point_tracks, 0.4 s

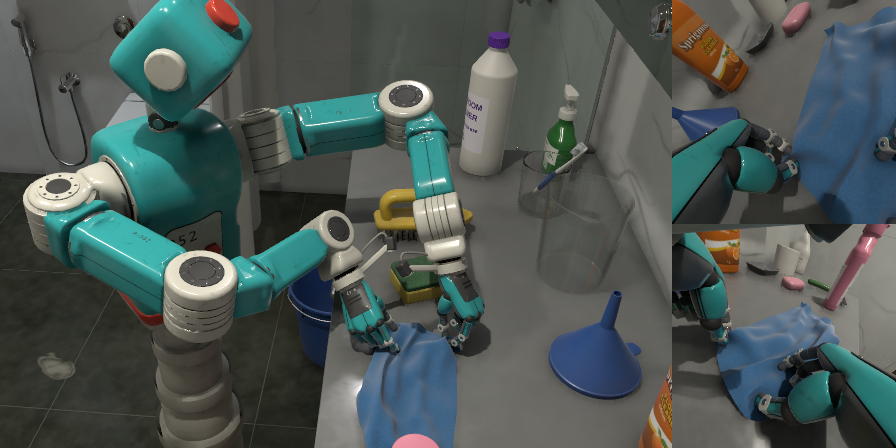R 77 153 898, 55 66 51, 5 58 -82, 18, tips 13 12 82, 11 51 83, 4 29 49, -7 27 44, -14 26 39. L 149 153 888, -25 85 47, -71 -49 51, 0, tips 8 -27 80, 12 -37 81, 4 -29 42, -6 -28 37, -14 -28 34. Camera 654, 1 -82 -58
0: (343.5, 281.3, 0.837)
1: (390.1, 326.5, 0.913)
2: (393.5, 346.7, 0.882)
3: (0.013, 0.012, 0.082)
4: (0.011, 0.051, 0.083)
5: (0.004, 0.029, 0.049)
6: (-0.007, 0.027, 0.044)
7: (-0.014, 0.026, 0.039)
10: (477.9, 264.0, 0.832)
11: (440.8, 333.2, 0.894)
12: (452.7, 341.8, 0.883)
13: (0.008, -0.027, 0.080)
14: (0.012, -0.037, 0.081)
15: (0.004, -0.029, 0.042)
16: (-0.006, -0.028, 0.037)
17: (-0.014, -0.028, 0.034)

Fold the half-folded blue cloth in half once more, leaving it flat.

0: (344.7, 283.9, 0.838)
1: (391.5, 333.4, 0.908)
2: (393.3, 344.1, 0.892)
3: (0.012, 0.030, 0.078)
4: (0.012, 0.032, 0.079)
5: (0.004, 0.029, 0.047)
6: (-0.007, 0.027, 0.041)
7: (-0.014, 0.026, 0.037)
10: (478.5, 264.2, 0.832)
11: (441.4, 333.4, 0.894)
12: (453.3, 342.0, 0.883)
13: (0.011, -0.034, 0.077)
14: (0.013, -0.029, 0.077)
15: (0.004, -0.030, 0.042)
